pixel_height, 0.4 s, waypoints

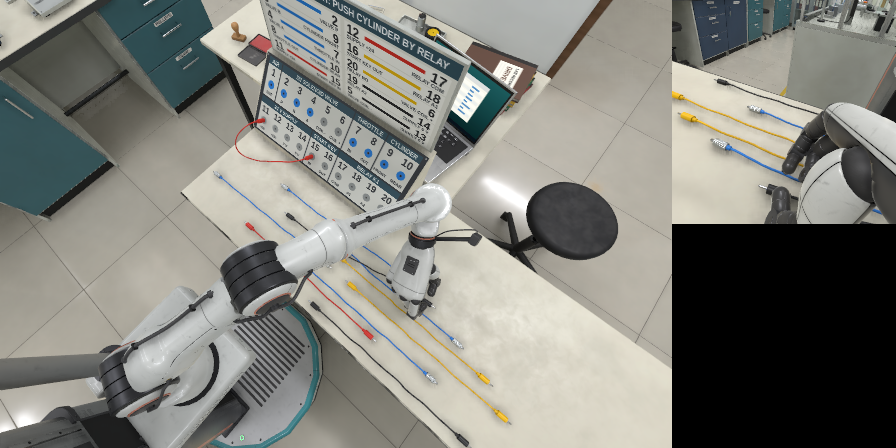R 210 862 100, 36 89 -27, -59 -1 -80, 8, tips 24 46 154, 25 88 157, 9 61 105, -14 57 94, -30 55 84. Base. Camera 892, -4 93 36, 100 5 0

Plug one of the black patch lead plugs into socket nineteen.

R426301011500500499501t499499500i500500500m500500500r500500500l500500500 B500500500
